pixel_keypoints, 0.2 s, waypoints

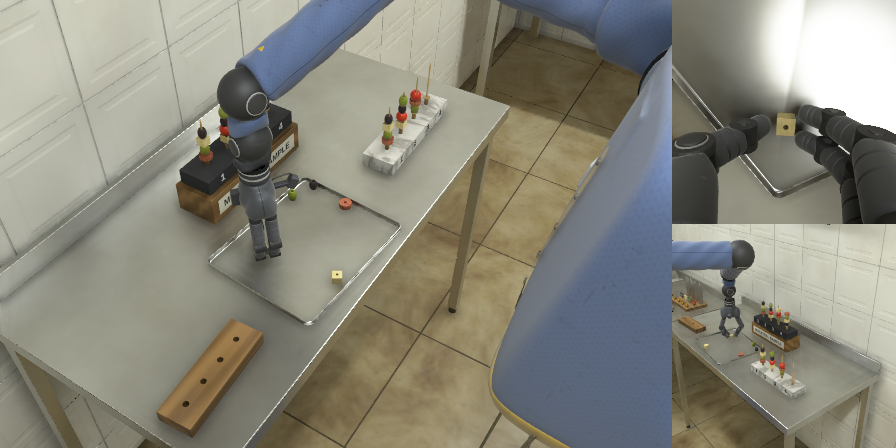R -152 37 1433, 0 71 71, 33 67 -67, 26, tips 0 -25 176, 15 24 178, -15 23 178. Base. Camera 1070, 0 -71 -71

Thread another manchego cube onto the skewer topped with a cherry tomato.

R421463501423517499429537502t500500500i500500500m500500500 B500500500
